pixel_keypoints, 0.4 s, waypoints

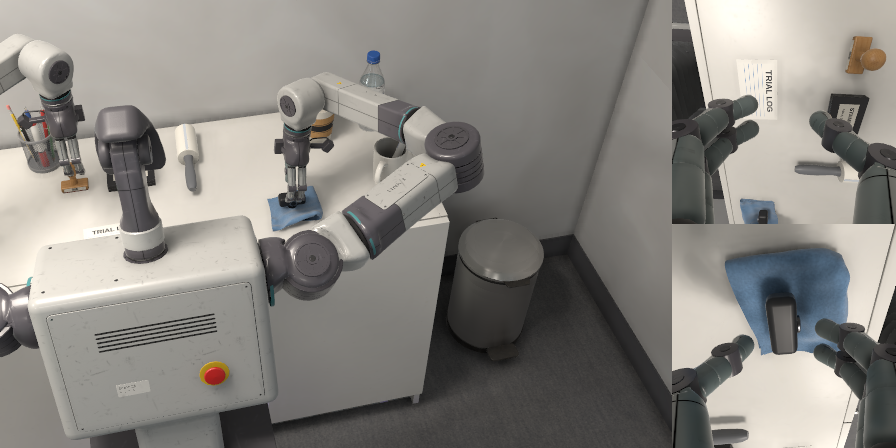R -100 -84 1816, -11 73 68, 21 68 -70, 50, tips 0 -34 145, 12 33 147, -12 33 146. L -545 -134 1678, -1 70 71, -23 -70 68, 42, tips 0 30 145, 12 -29 146, -12 -29 146. Camera 2104, 1 -70 -71

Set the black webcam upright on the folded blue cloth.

R458345474451398474457425476t500500500i500500500m500500500 L227335500240388501240419499t500500500i500499500m500500500
